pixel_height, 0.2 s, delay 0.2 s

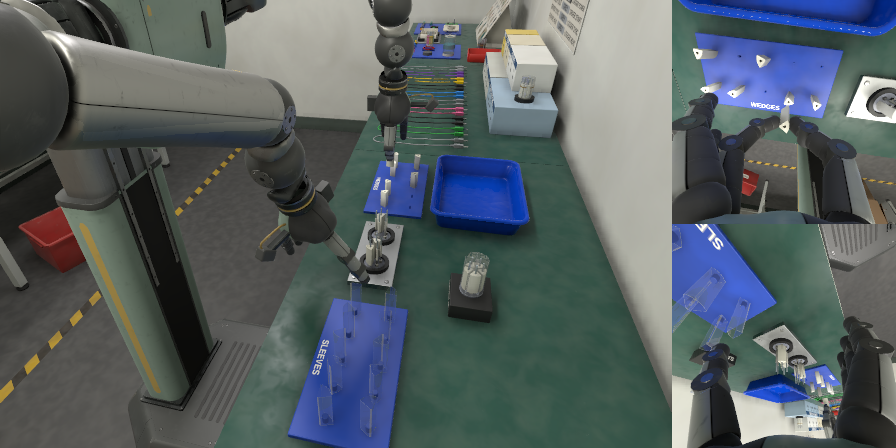R -28 465 562, 24 93 28, -75 0 66, 126, tips 0 -75 145, 23 74 147, 0 74 147, -23 74 147. L 114 441 906, 2 100 9, -20 9 -97, 7, tips 0 14 144, 23 -80 144, 0 -11 146, -23 -84 143. Base. Camera 568, -2 58 81, 100 3 0

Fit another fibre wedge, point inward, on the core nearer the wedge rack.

R326254104500500500500i500500500m500500500r500500500 L385168130500524500493t500495498i500501500m500507497r500501501 B500500500
